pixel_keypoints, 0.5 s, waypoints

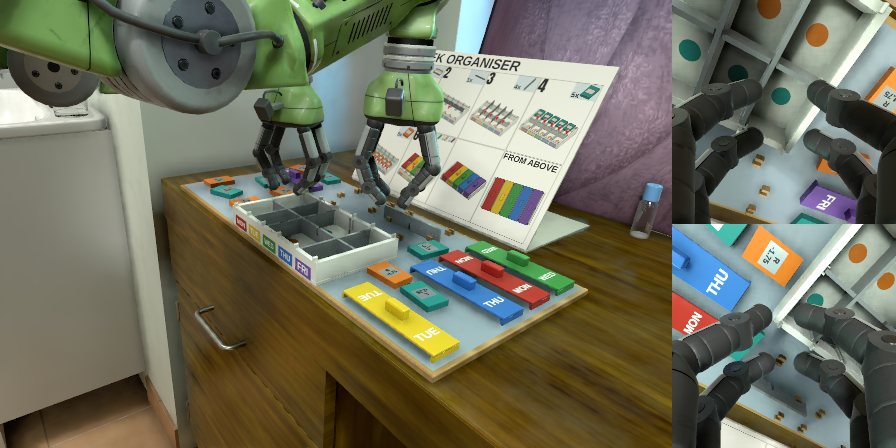R 74 -41 611, -6 93 37, -97 -14 20, 13, tips 18 -15 147, 18 14 146, -18 14 146, -18 -15 147. L -70 -68 755, -4 92 38, -90 -20 39, 27, tips 19 22 147, 18 -22 147, -18 -22 147, -18 22 146. Base. Camera 309, 4 -92 -39

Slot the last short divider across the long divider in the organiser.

R595337670591456676578460644t500499500i500500500m500501500r500500500 L436302653423403624450401667t500500500i500499500m500500500r500500500 B500500500
